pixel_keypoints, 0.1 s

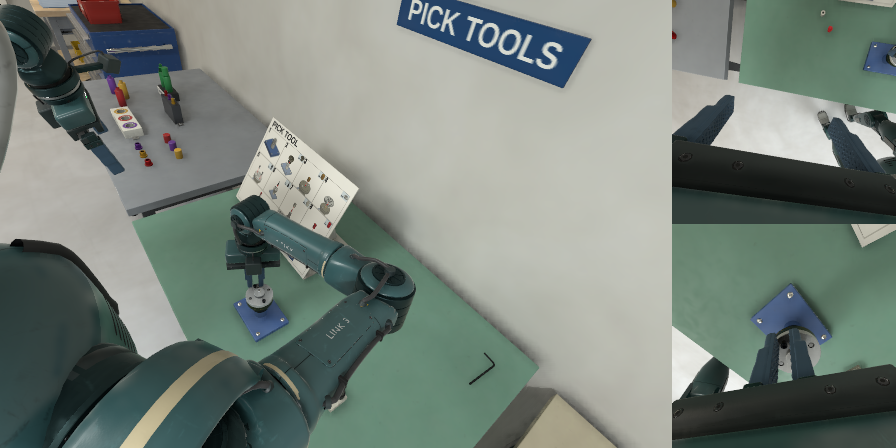R -189 134 776, -12 73 67, 98 -4 22, 14. L -435 -147 628, -2 51 86, 54 73 -42, 110. Base. Camera 747, 11 -73 -68

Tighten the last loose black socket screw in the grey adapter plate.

R415532497410590488425577508 L229304500 B500500500
